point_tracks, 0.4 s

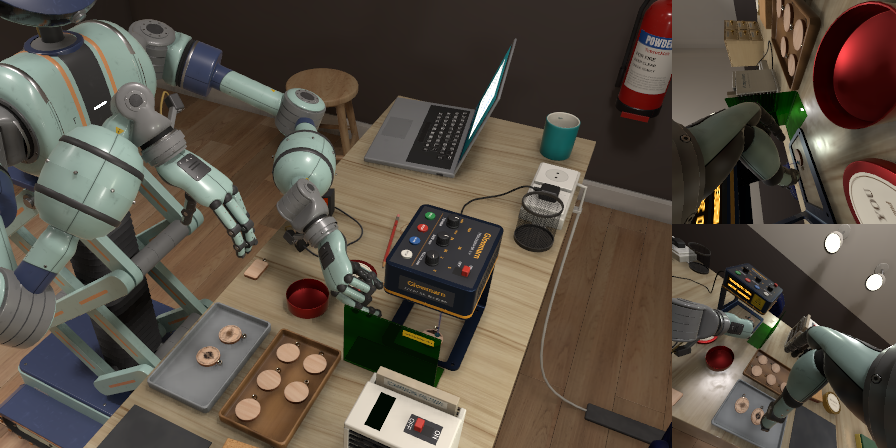R -181 8 958, -1 77 63, 89 29 -35, 96, tips 15 -12 123, 21 106 124, 4 106 125, -13 107 122. L 70 130 1112, 81 50 30, 11 -64 76, 33, tips 15 -14 124, 15 -79 126, 6 -44 75, -10 -40 66. Camera 862, 0 -77 -63
0: (206.8, 162.8, 0.882)
1: (185.7, 217.7, 0.978)
2: (248.6, 239.8, 0.938)
3: (0.015, -0.012, 0.123)
4: (0.021, 0.106, 0.124)
5: (0.004, 0.106, 0.125)
6: (-0.013, 0.107, 0.122)
10: (319.1, 264.1, 1.076)
11: (375.7, 285.9, 1.132)
12: (373.8, 307.6, 1.091)
13: (0.015, -0.014, 0.124)
14: (0.015, -0.079, 0.126)
15: (0.006, -0.044, 0.075)
16: (-0.010, -0.040, 0.066)

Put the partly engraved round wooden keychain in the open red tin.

0: (206.6, 162.8, 0.882)
1: (185.6, 217.7, 0.978)
2: (248.5, 239.7, 0.938)
10: (321.5, 266.7, 1.077)
11: (377.8, 288.7, 1.133)
12: (376.0, 310.2, 1.092)
13: (0.015, -0.015, 0.125)
14: (0.015, -0.080, 0.126)
16: (-0.011, -0.040, 0.066)
